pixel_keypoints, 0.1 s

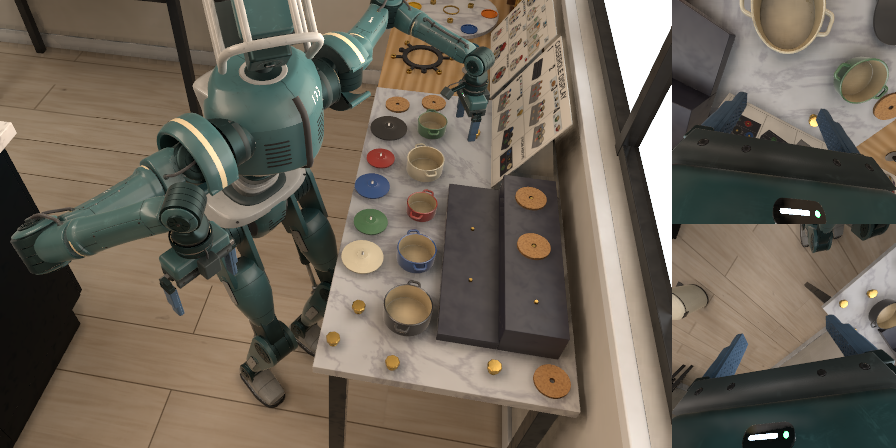R -233 113 1052, -1 66 75, 68 -55 49, 110. L 369 -281 1679, 0 66 75, -16 -74 65, 98. Base. Camera 1216, 1 -66 -75

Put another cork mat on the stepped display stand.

R358529500 L631285520618319519631356520 B500500500
